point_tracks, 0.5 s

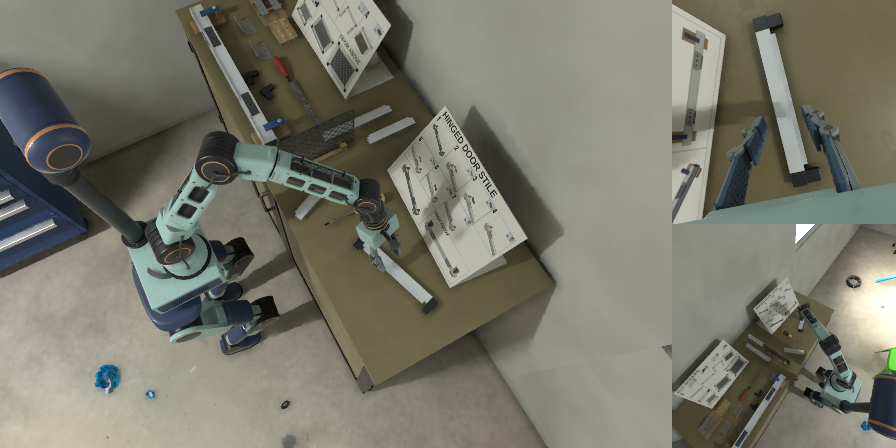R 149 94 1349, 26 57 78, -70 67 -25, 55. Base. Camera 1355, -1 -37 -93
0: (379.2, 232.7, 1.256)
1: (396.1, 247.1, 1.359)
2: (378.4, 265.1, 1.340)
base: (0.000, 0.000, 0.000)

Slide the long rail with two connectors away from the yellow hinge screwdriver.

0: (386.2, 244.6, 1.282)
1: (402.4, 258.1, 1.384)
2: (385.1, 275.9, 1.365)
